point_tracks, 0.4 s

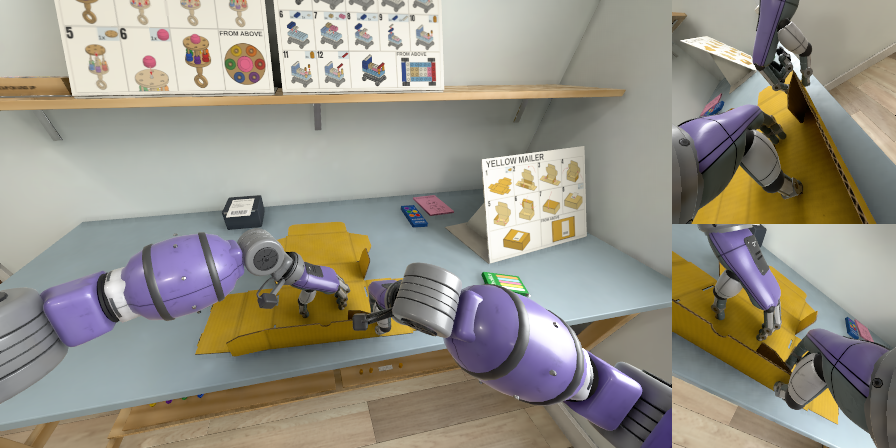R 87 206 463, 1 86 51, -10 -51 85, 0, tips 17 36 120, 18 57 121, 6 45 63, -10 43 56. L -29 196 522, 0 81 59, -96 17 -23, 68, tips 16 -5 124, 21 -89 125, 4 -89 125, -12 -89 122. Base. Head -6 35. Camera 479, 0 -82 -58
0: (383.1, 280.7, 0.401)
1: (378.5, 327.4, 0.454)
2: (375.9, 318.6, 0.471)
3: (0.017, 0.036, 0.120)
4: (0.018, 0.057, 0.121)
5: (0.006, 0.045, 0.063)
6: (-0.010, 0.043, 0.056)
10: (320.4, 272.1, 0.452)
11: (303.7, 312.0, 0.512)
12: (340.5, 302.2, 0.532)
13: (0.016, -0.005, 0.124)
14: (0.021, -0.089, 0.125)
15: (0.004, -0.089, 0.125)
16: (-0.012, -0.089, 0.122)
base: (0.000, 0.000, 0.000)
head: (-0.098, 0.619)

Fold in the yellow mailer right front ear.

0: (399.7, 283.5, 0.395)
1: (394.5, 331.0, 0.447)
2: (386.9, 315.2, 0.477)
3: (0.016, 0.025, 0.123)
4: (0.017, 0.070, 0.124)
10: (320.8, 276.0, 0.460)
11: (301.9, 315.8, 0.517)
12: (340.7, 306.0, 0.540)
13: (0.014, -0.004, 0.124)
15: (0.003, -0.099, 0.127)
